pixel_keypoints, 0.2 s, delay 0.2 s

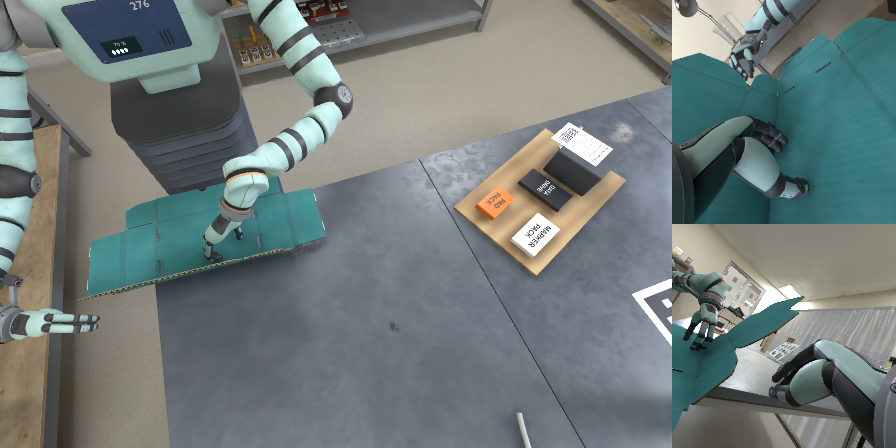R -467 184 658, 74 18 65, 67 -8 -74, 3, tips 12 31 104, 18 47 106, 3 47 105. L -246 48 784, 1 47 88, 72 -62 32, 49, tips 13 -8 104, 18 -72 105, 3 -69 105. Base. Camera 1483, -2 -47 -88

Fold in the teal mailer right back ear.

R205624558278638549281636559t500500500i500501500m500500499 L375495509406515509379548508t499499501i500503501m499497502 B500500500
